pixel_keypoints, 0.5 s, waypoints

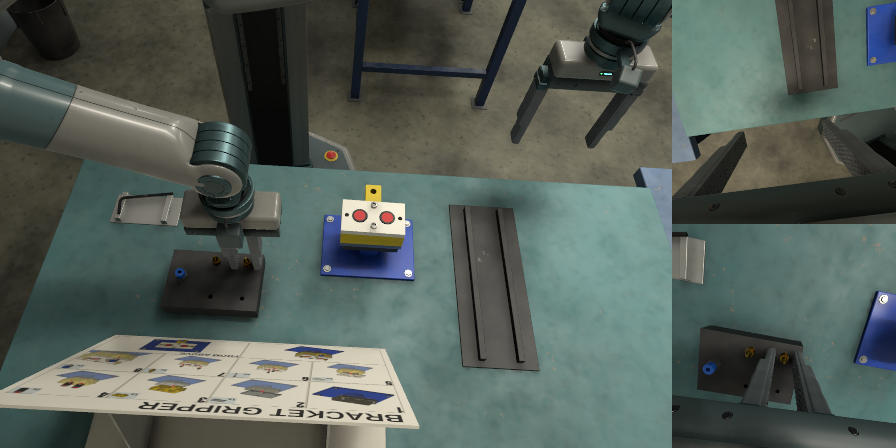R -146 58 786, -3 51 86, 100 3 2, 25. L 354 -143 787, -4 51 86, -100 -6 -1, 112. Base. Camera 756, 3 -51 -86

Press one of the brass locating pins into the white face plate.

R399496503404552503417552502 L752283500676364500756371500 B500500500
